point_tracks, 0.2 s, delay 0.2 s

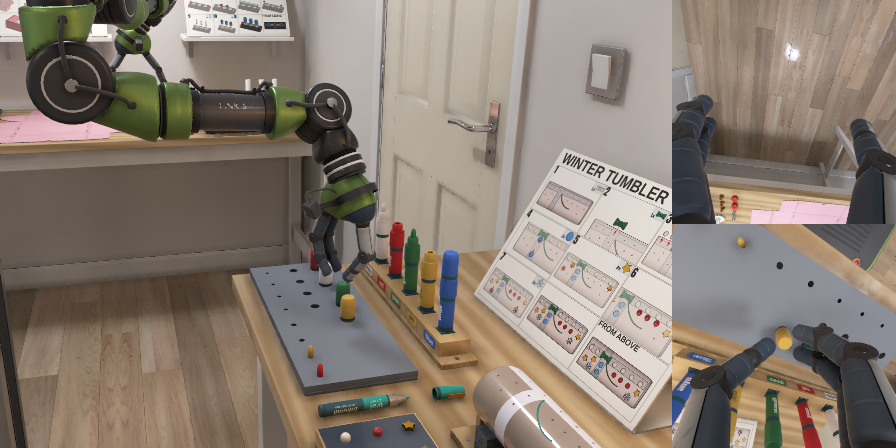R 6 68 1075, -11 91 40, -75 -34 57, 16, tips 0 -17 146, 12 16 147, -12 16 146. L -524 -358 1842, -2 94 33, -93 10 -35, 126, tips 0 75 145, 12 -74 147, -12 -74 147. Base. Camera 519, 2 -94 -33
0: (348.4, 194.4, 1.027)
1: (348.1, 271.6, 1.064)
2: (330.5, 262.9, 1.085)
3: (0.000, -0.017, 0.146)
4: (0.012, 0.016, 0.147)
5: (-0.012, 0.016, 0.146)
10: (131.9, 39.2, 1.802)
11: (106.1, 87.2, 1.817)
12: (163.6, 85.5, 1.867)
13: (0.000, 0.075, 0.145)
14: (0.012, -0.074, 0.147)
15: (-0.012, -0.074, 0.147)
base: (0.000, 0.000, 0.000)

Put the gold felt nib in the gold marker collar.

0: (330.4, 223.5, 0.976)
1: (331.4, 303.5, 1.013)
2: (313.1, 294.2, 1.033)
3: (0.000, -0.016, 0.145)
10: (131.9, 39.2, 1.803)
11: (106.1, 87.2, 1.817)
12: (163.6, 85.5, 1.867)
